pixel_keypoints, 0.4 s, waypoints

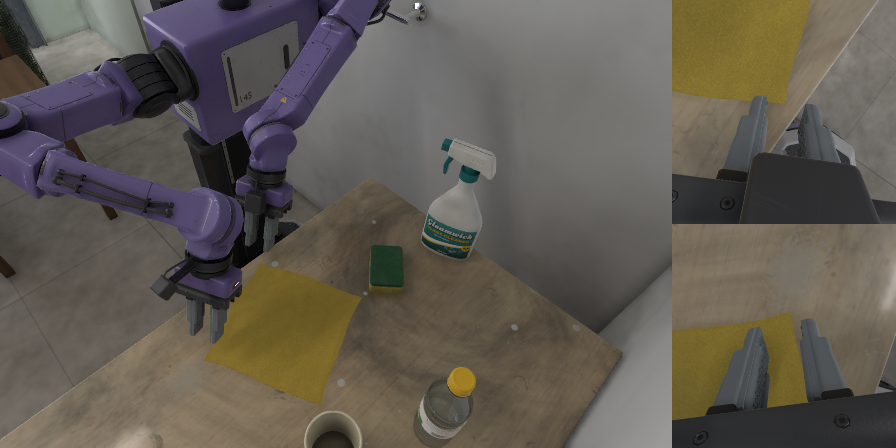R -215 175 737, -16 88 44, -94 -27 21, 28. L -147 32 856, -16 88 45, -94 -28 21, 28. Camera 755, 1 -63 -77

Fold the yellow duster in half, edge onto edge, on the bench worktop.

R372609541382700538358686538 L427481534
